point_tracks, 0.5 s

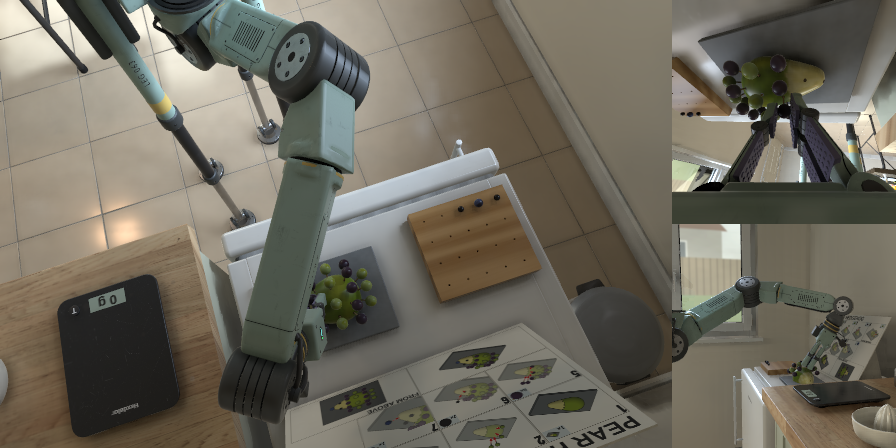R -39 124 758, 18 -20 96, -97 11 20, 16. Base. Camera 1699, -6 -32 -94
0: (289.6, 334.4, 0.642)
1: (321.3, 301.3, 0.754)
2: (299.4, 303.1, 0.762)
base: (0.000, 0.000, 0.000)

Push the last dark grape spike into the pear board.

0: (291.5, 334.6, 0.651)
1: (321.0, 302.0, 0.764)
2: (302.1, 303.5, 0.770)
